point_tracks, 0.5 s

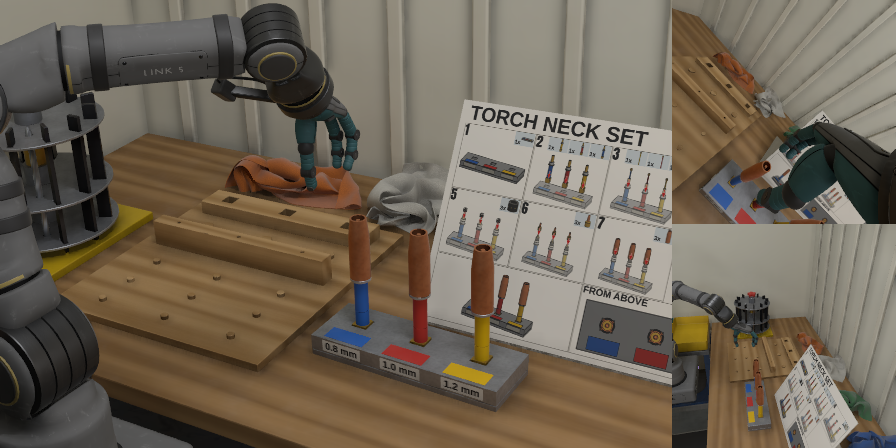R -11 -63 1319, 6 89 44, 51 -41 76, 53, tips 13 7 104, 18 72 105, 3 73 105. Base. Camera 792, -5 -89 -45
0: (318.9, 71.9, 1.266)
1: (309.0, 180.9, 1.291)
2: (341.1, 157.9, 1.346)
3: (0.013, 0.007, 0.104)
4: (0.018, 0.072, 0.105)
5: (0.003, 0.073, 0.105)
base: (0.000, 0.000, 0.000)

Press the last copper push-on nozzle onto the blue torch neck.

0: (290.4, 70.1, 1.242)
1: (280.5, 181.1, 1.268)
2: (314.3, 157.7, 1.323)
3: (0.012, 0.007, 0.105)
4: (0.018, 0.073, 0.105)
